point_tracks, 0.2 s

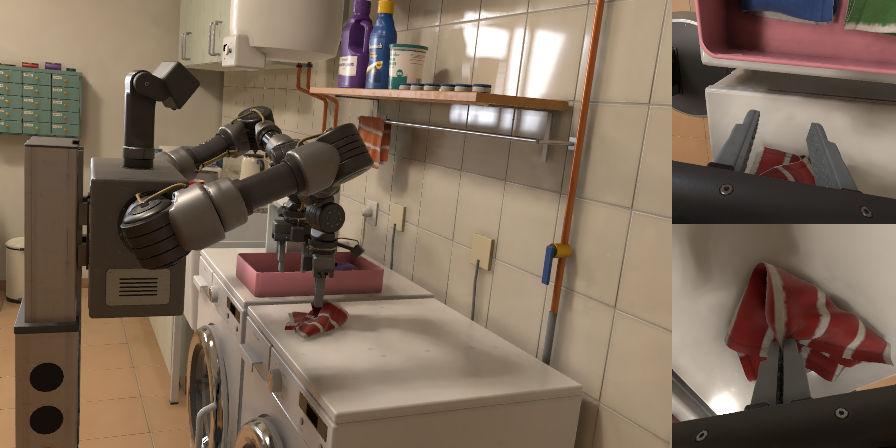R -42 184 1572, -8 98 18, 13 19 -97, 2. L -113 112 1701, -8 98 18, 96 3 26, 47. Base. Camera 1375, 8 -98 -18
0: (321.4, 251.3, 1.550)
1: (317.1, 298.7, 1.583)
2: (318.0, 301.6, 1.561)
10: (294.7, 220.9, 1.679)
11: (303.9, 266.6, 1.710)
12: (278.6, 266.2, 1.692)
base: (0.000, 0.000, 0.000)

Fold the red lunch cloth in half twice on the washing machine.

0: (323.8, 248.1, 1.546)
1: (318.9, 295.9, 1.577)
2: (321.0, 298.4, 1.558)
10: (295.1, 221.0, 1.679)
11: (304.3, 266.7, 1.709)
12: (279.0, 266.4, 1.691)
